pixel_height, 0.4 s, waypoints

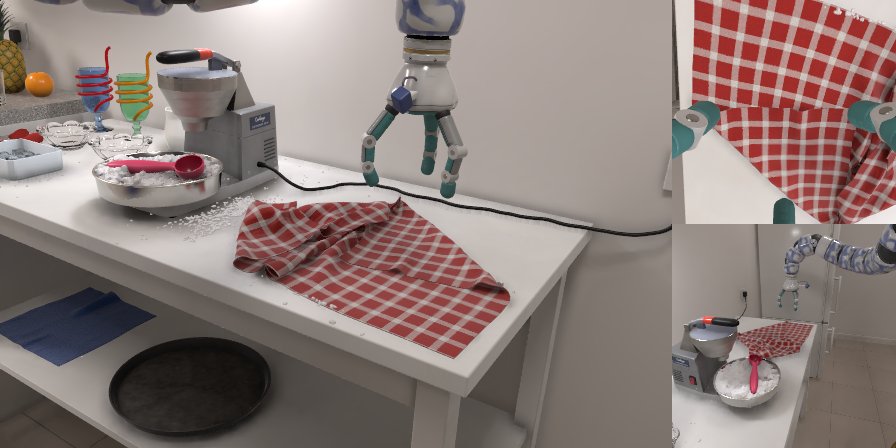R 115 239 803, 0 100 0, -60 0 80, 99, tips 0 -58 146, 50 29 147, -50 29 147. Camera 406, 1 36 93, 100 -3 0

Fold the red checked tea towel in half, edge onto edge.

R427177168499500499501t500500500i500500500m500500500
